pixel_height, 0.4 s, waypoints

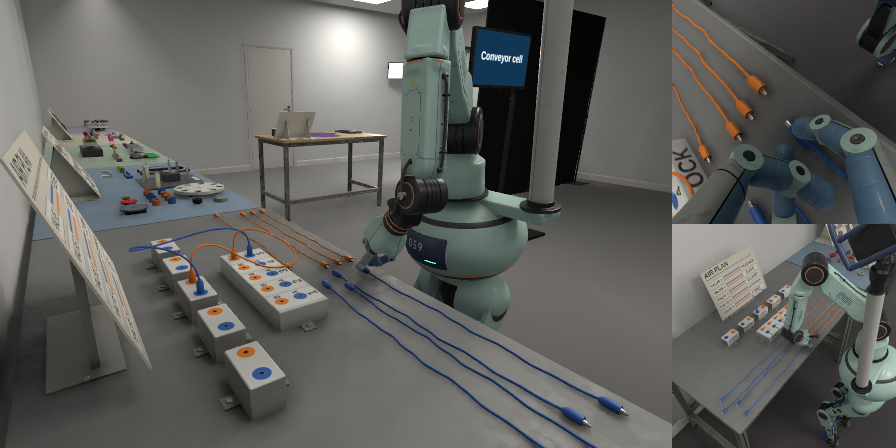R 71 358 871, -35 75 56, 41 66 -63, 26, tips 0 29 102, 15 8 146, -15 9 147. Base. Camera 390, 0 30 95, 100 -1 0

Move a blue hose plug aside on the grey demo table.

R364266013500500500501t500500499i501500500m499500499 B500500500
